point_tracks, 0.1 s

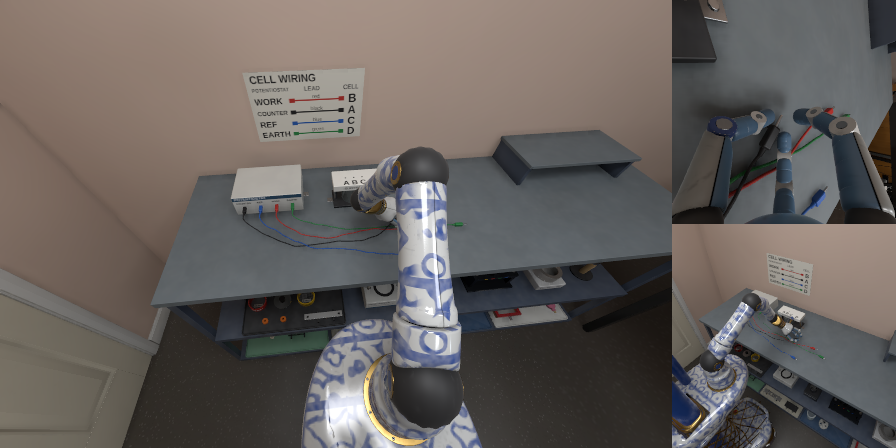R 241 -39 944, 64 13 76, 73 20 -65, 25, tips 0 -21 147, 18 10 146, -18 11 147. Base. Camera 726, 0 -64 -77
0: (382.7, 206.9, 0.853)
1: (393.1, 211.6, 0.959)
2: (403.8, 213.7, 0.929)
3: (0.000, -0.021, 0.147)
4: (0.018, 0.010, 0.146)
5: (-0.018, 0.011, 0.147)
base: (0.000, 0.000, 0.000)

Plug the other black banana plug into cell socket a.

0: (382.1, 206.8, 0.855)
1: (392.7, 210.7, 0.961)
2: (403.5, 212.5, 0.931)
3: (0.000, -0.021, 0.146)
4: (0.018, 0.010, 0.147)
5: (-0.017, 0.010, 0.146)
